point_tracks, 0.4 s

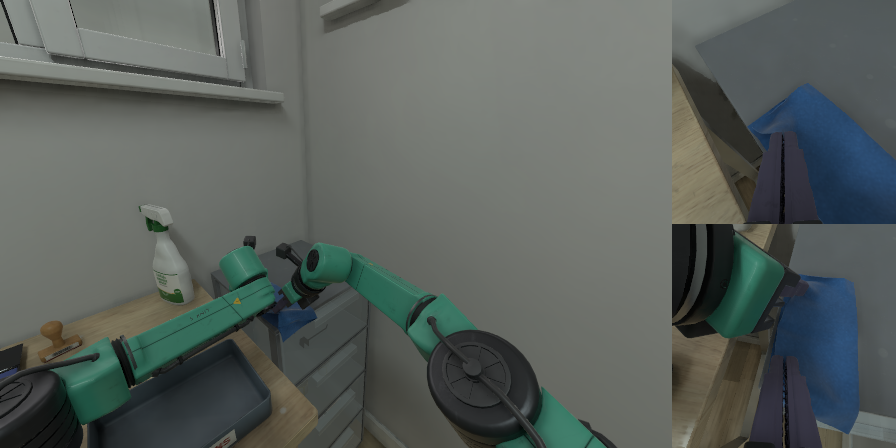R -138 200 611, -54 56 63, 60 -27 75, 2. L -215 177 673, -19 42 89, 97 -8 24, 1. Camera 1322, 0 -94 -34
0: (300.2, 285.9, 0.535)
1: (274.3, 308.4, 0.602)
2: (281.3, 303.8, 0.619)
10: (248.7, 279.9, 0.566)
11: (258.0, 289.1, 0.676)
12: (249.8, 290.3, 0.671)

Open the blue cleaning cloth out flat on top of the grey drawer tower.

0: (303.8, 278.1, 0.525)
1: (276.4, 299.4, 0.595)
2: (282.9, 295.3, 0.610)
10: (247.6, 272.7, 0.555)
11: (258.3, 280.7, 0.667)
12: (250.4, 281.2, 0.663)
